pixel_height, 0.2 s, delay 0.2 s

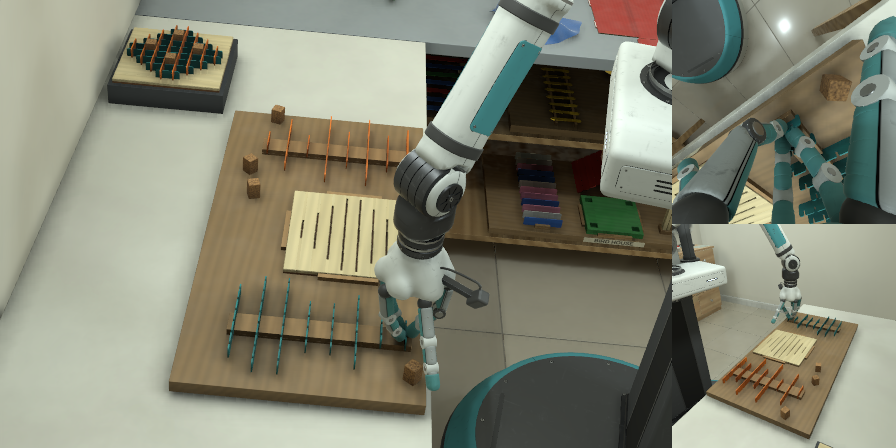R 172 1016 1044, 0 100 0, -100 0 6, 1, tips 0 -8 147, 108 -35 134, 6 6 149, -7 6 149, -108 -35 133. Camera 1068, 5 63 78, 100 -7 0

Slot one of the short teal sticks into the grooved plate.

R406318067500500500499t500507498i498500502m494494497r506494497l502500502
